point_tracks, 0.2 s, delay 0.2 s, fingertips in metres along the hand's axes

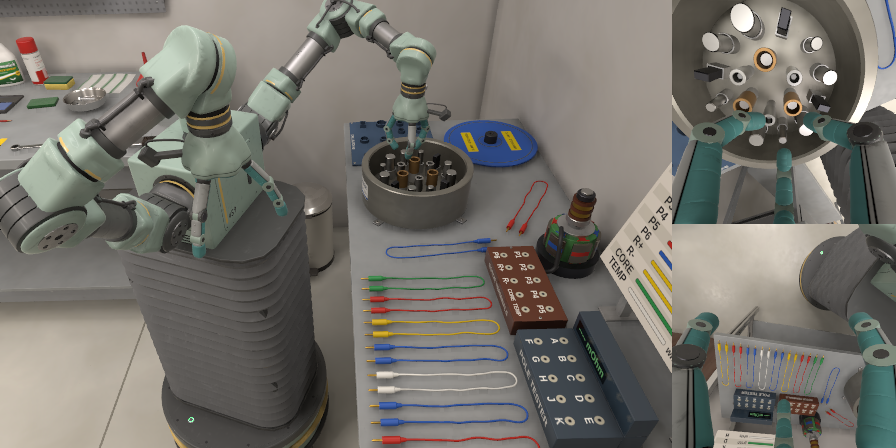R -166 -14 783, 2 78 63, 34 -60 73, 142, tips 0 -82 147, 71 41 147, -71 41 147. L 185 -200 1341, -1 78 62, 3 62 -78, 47, tips 0 32 146, 27 -16 146, -27 -15 146. Base. Camera 1707, -2 -78 -63
0: (213.4, 145.3, 0.707)
1: (198.4, 247.2, 0.724)
2: (251.2, 185.2, 0.842)
3 thumb: (0.000, -0.082, 0.147)
4 index: (0.071, 0.041, 0.147)
5 middle: (-0.071, 0.041, 0.147)
10: (410.3, 104.1, 1.267)
11: (407.5, 153.1, 1.315)
12: (404.0, 140.2, 1.368)
13 thumb: (0.000, 0.032, 0.146)
14 index: (0.027, -0.016, 0.146)
15 middle: (-0.027, -0.015, 0.146)
base: (0.000, 0.000, 0.000)

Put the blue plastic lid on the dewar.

0: (213.6, 145.1, 0.708)
1: (198.6, 246.9, 0.724)
2: (251.4, 185.0, 0.842)
10: (416.3, 89.8, 1.289)
11: (418.1, 138.6, 1.337)
12: (407.8, 126.1, 1.391)
13 thumb: (0.000, 0.034, 0.146)
14 index: (0.029, -0.017, 0.146)
15 middle: (-0.029, -0.017, 0.146)
